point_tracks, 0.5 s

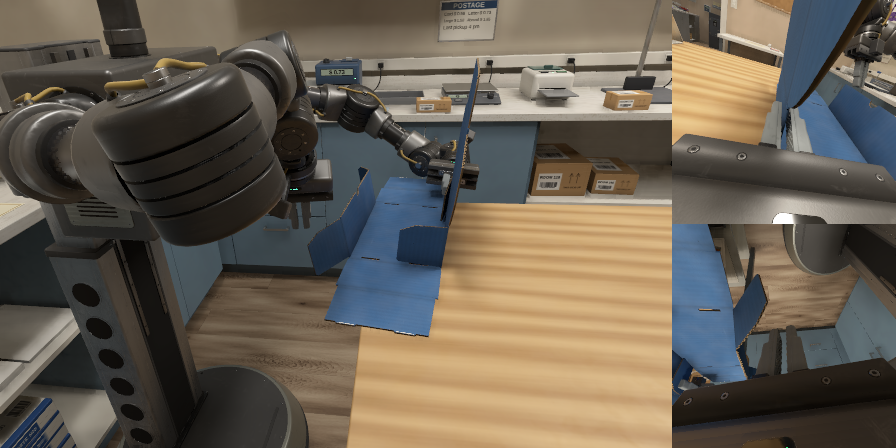R -60 -6 712, 1 60 80, -100 7 -3, 8. L 240 -72 877, -30 45 -84, -95 -16 25, 8. Base. Camera 413, -4 -88 -46
0: (293.2, 169.7, 0.616)
1: (307.9, 218.8, 0.712)
2: (291.5, 219.9, 0.711)
10: (452.2, 169.5, 0.978)
11: (442.2, 187.8, 0.880)
12: (455.7, 189.7, 0.873)
base: (0.000, 0.000, 0.000)

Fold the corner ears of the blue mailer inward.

0: (294.8, 192.1, 0.633)
1: (308.9, 236.9, 0.730)
2: (292.3, 238.0, 0.729)
10: (452.4, 169.7, 0.979)
11: (442.9, 188.4, 0.881)
12: (455.3, 190.1, 0.874)
